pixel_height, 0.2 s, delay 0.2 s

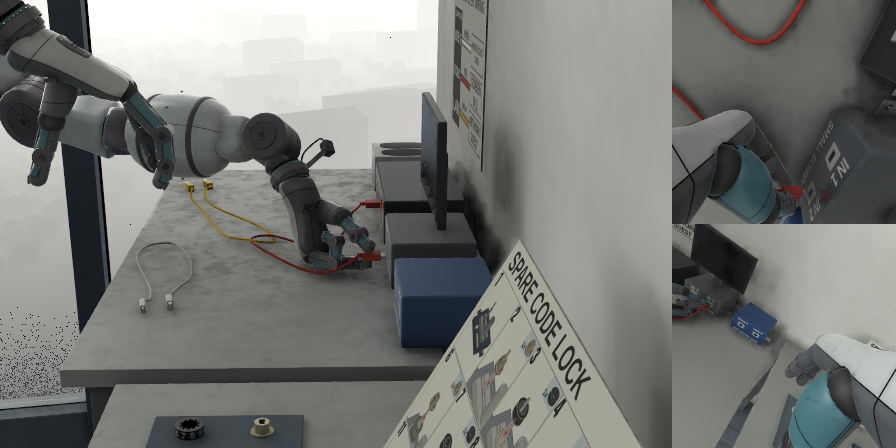R -276 286 1094, 0 100 0, 100 0 3, 119, tips 21 -14 152, 30 130 154, 6 130 155. L 37 513 1440, 71 14 -69, 21 -98 2, 0, tips 21 -45 153, 24 -71 155, 9 -56 78. Base. Camera 556, 0 31 95, 100 1 0

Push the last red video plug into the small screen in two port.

R099170271t500500500i500500500m500500500 L363252043500500500501t501487496i502513496m500500500
